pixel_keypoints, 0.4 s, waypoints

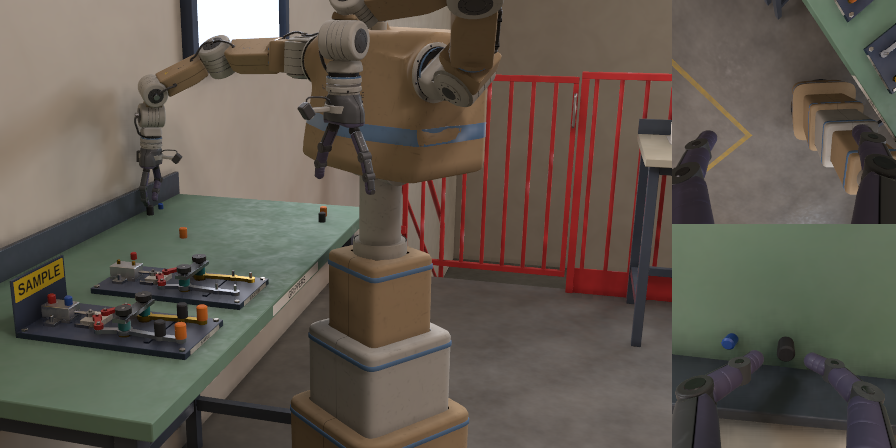R -518 -70 2332, -7 95 29, -20 27 -94, 38, tips 0 -28 146, 0 27 146. L 14 -79 1450, 0 96 27, -58 -22 78, 126, tips 0 75 146, 0 -74 147. Base. Camera 1472, 0 -96 -27

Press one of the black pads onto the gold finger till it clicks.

R315408501318466499311473503t500505500i500494500 L507328500 B500500500
